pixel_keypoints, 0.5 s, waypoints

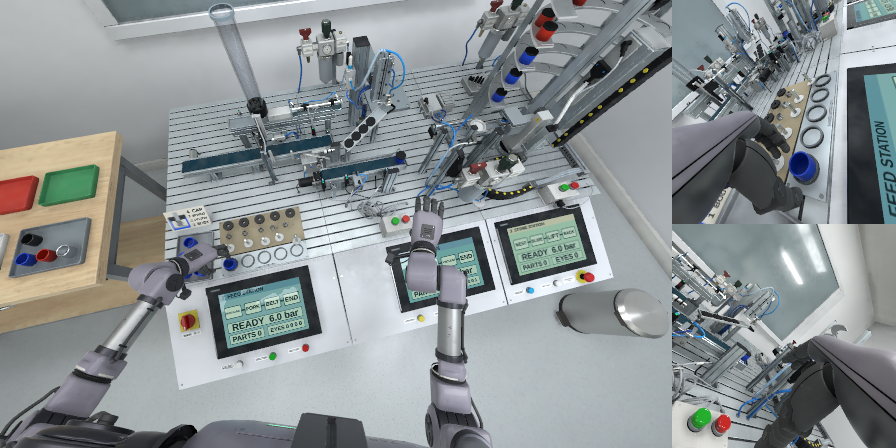R 255 -17 731, 27 -21 94, 11 -96 -24, 96, tips 15 -12 123, 26 105 124, 5 106 125, -16 106 122, -40 102 103. L -408 137 824, 2 34 94, -59 76 -27, 48, tips 15 -15 124, 23 -78 126, 5 -79 125, -11 -40 66, -27 -38 59. Base. Camera 886, 0 -36 -93

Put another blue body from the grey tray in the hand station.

R583503500 L337554493352578492367549497t500500500i499500500m500500500r500499499l500500500 B500500500
